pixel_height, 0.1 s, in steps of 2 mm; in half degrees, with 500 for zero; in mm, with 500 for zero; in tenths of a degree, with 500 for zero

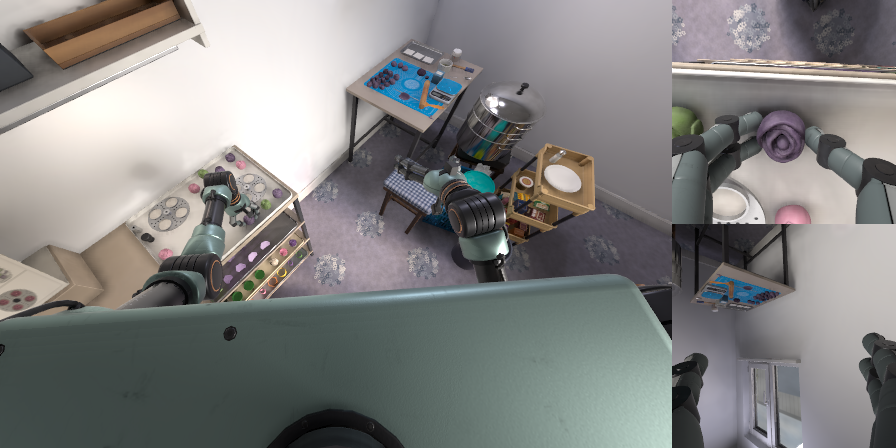R 237 459 403, -7 42 90, -100 0 -7, 126, tips 0 -75 146, 12 74 147, -12 74 147. L -346 786 401, 0 100 0, -65 0 -76, 34, tips 0 25 145, 12 -26 147, -12 -26 146. Base. Camera 1658, 0 90 43, 100 0 0

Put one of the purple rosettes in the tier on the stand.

R425161599 L247218437500500500484t500490498i500508498m500508498 B500500500
